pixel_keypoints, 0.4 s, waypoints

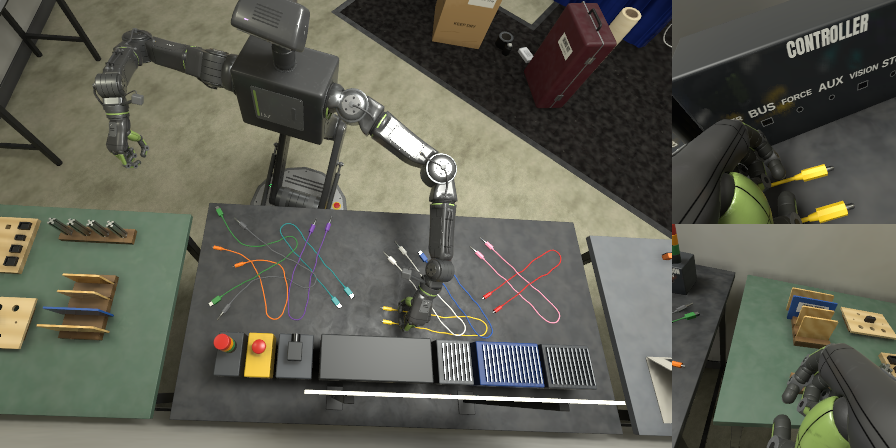R -591 -193 1169, 30 51 81, -36 84 -40, 4, tips 17 33 106, 18 61 108, 6 44 74, -10 40 66, -21 39 59. L 202 297 1226, -43 36 83, 3 -91 41, 5, tips 18 -33 107, 18 -61 108, 6 -44 75, -10 -40 66, -21 -39 60. Base. Camera 1258, 6 -40 -92

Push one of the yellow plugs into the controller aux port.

R278364500310400500305409500t500500500i500500499m500500500r500500500l500500500 L578634501558634505558650502t499500500i500500500m500500500r500501499l500500500 B500500500
